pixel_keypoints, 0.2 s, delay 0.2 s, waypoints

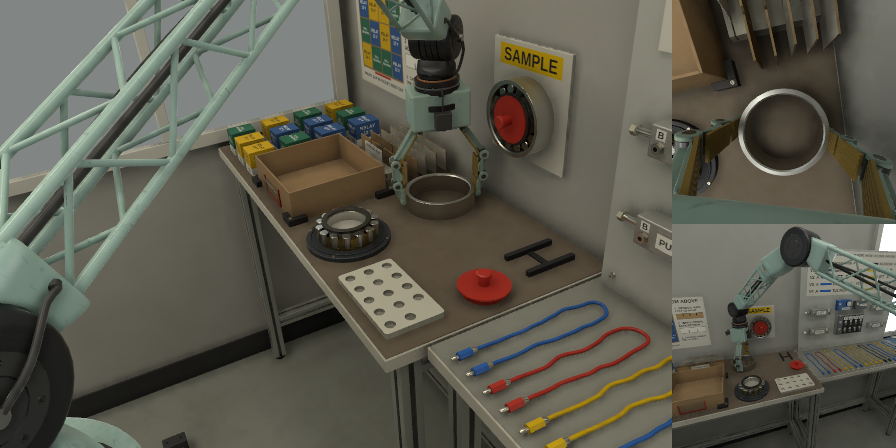R 228 -68 1313, 11 86 50, 99 -13 1, 149. Camera 646, -11 -86 -50

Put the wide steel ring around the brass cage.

R590344469555429472629416470
